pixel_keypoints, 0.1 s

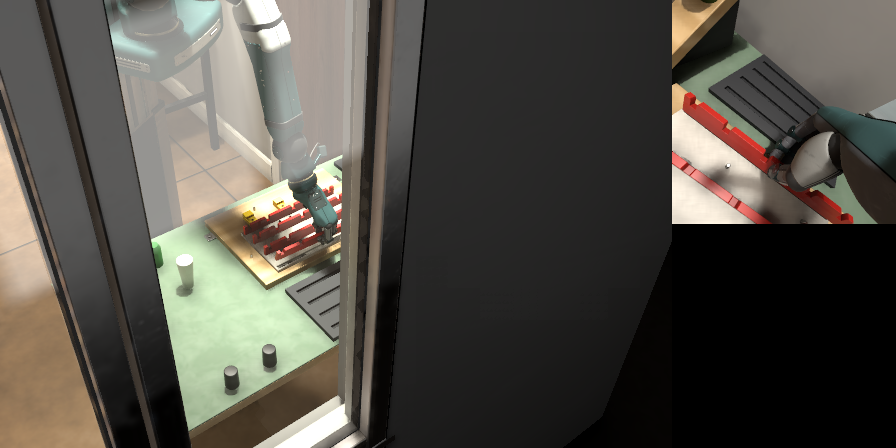R -34 22 1808, -7 58 81, 60 68 -44, 3, tips 15 37 124, 24 56 125, 6 55 125. Base. Camera 1257, 1 -75 -66

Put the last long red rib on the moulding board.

R485468504482512502486519504t501510497i499496499m500494497 B500500500
